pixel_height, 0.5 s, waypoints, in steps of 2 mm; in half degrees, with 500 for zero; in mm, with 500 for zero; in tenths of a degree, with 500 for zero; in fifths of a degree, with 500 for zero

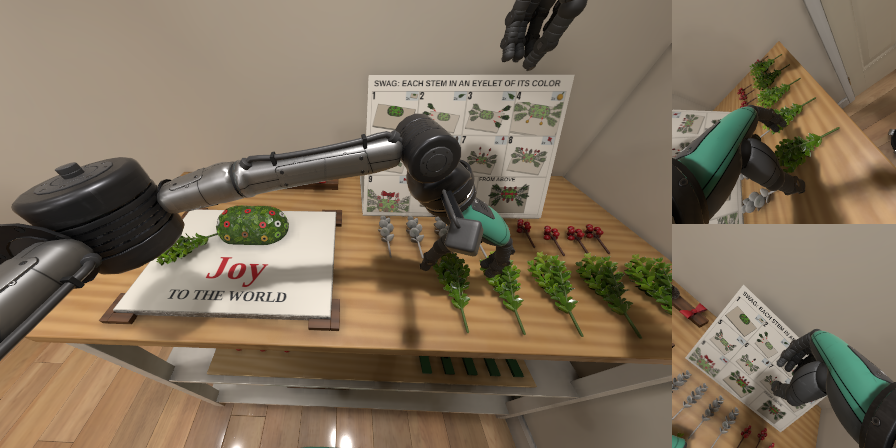R 254 46 379, -1 100 9, -14 -9 99, 22, tips 15 29 125, 21 65 125, 4 66 125, -12 66 122, -28 68 109. L 194 301 214, 0 100 5, -100 0 5, 85, tips 15 3 125, 24 -97 125, 6 -97 125, -10 -40 66, -21 -39 60. Base. Head 2 28. Camera 1167, -1 69 72, 100 1 0

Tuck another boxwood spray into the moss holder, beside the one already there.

R522053560t500500500i500500501m500500500r500500500l500500500 L449278413500500500501t500500500i500499500m500500500r500500500l499500499 B500500500
